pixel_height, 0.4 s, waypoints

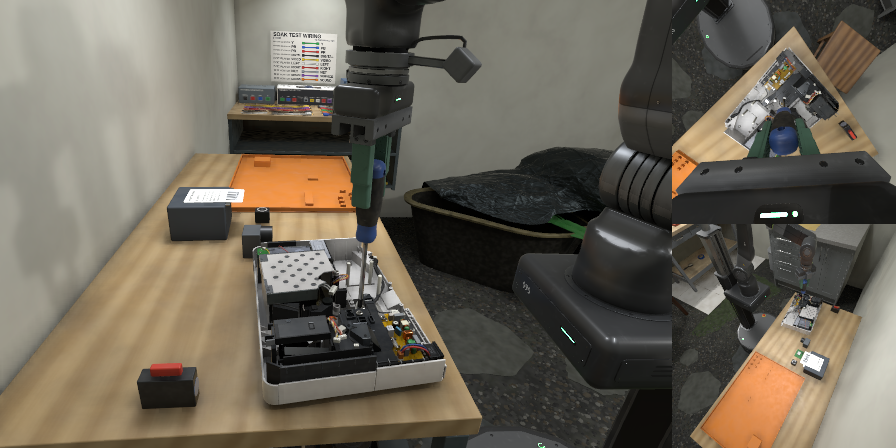R 46 158 447, 1 100 1, -48 1 -88, 32. Camera 379, 2 41 91, 100 -5 0

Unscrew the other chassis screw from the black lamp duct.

R367191221501600501491
